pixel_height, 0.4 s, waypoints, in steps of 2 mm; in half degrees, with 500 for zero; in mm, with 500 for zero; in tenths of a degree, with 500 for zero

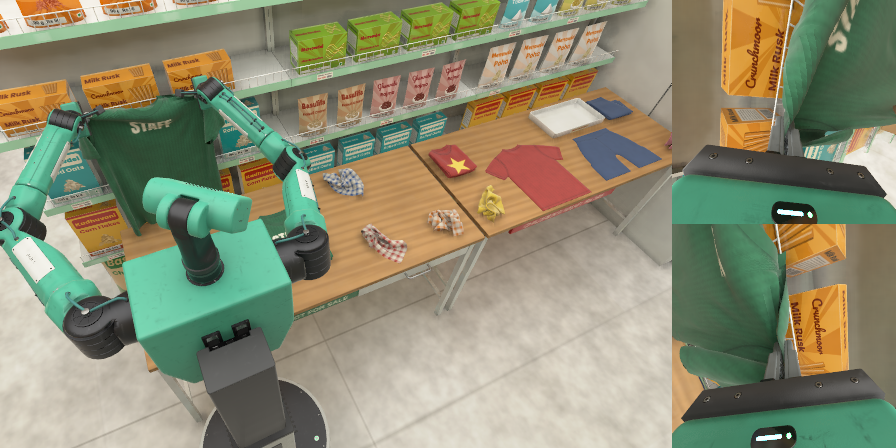R -478 956 1384, -48 54 69, -24 -84 49, 3. L -827 955 1219, -23 54 81, 23 84 -49, 3. Base. Camera 2359, 3 77 63, 100 -4 0

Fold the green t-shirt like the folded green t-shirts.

R196097699500500500503 L085121699500499499497 B500500500
